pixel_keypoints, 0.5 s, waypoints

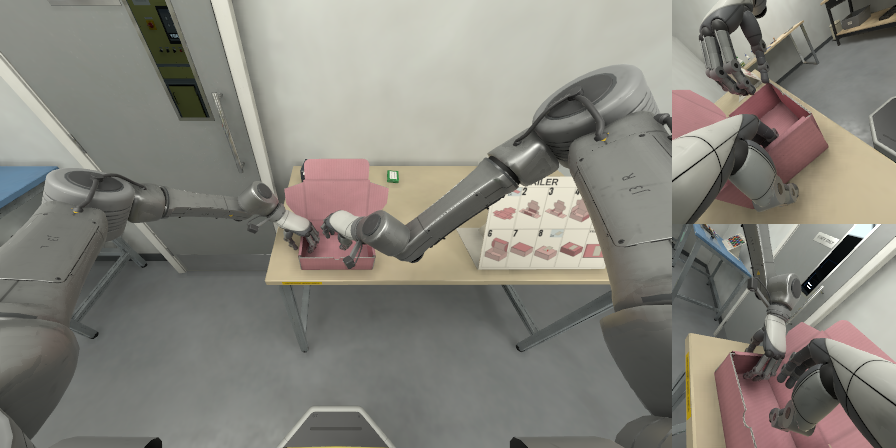R 0 48 671, -8 47 88, -65 -69 31, 38, tips 14 24 134, 25 78 135, 6 78 135, -11 78 131. L -116 82 777, 5 71 71, -99 -4 10, 35, tips 14 -25 134, 25 -77 135, 7 -77 135, -11 -77 131. Base. Head 0 45. Camera 636, 0 -70 -71

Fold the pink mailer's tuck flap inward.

R513485532515521533501510519t501505499i500497499m500498500r500498500 L460497500457533501476534500t500499500i500500500m500501500r500501500 B500500500
